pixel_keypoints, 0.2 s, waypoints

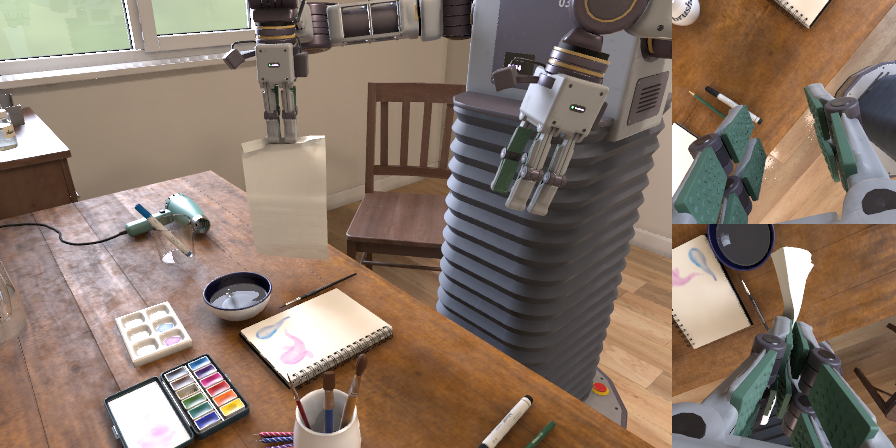R -93 -160 859, 2 90 44, 3 -44 89, 2. L 240 -44 640, -24 87 42, -4 -44 89, 45. Camera 535, -2 -90 -44

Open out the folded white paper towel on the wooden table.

R447252483452363487452359482 L723312500
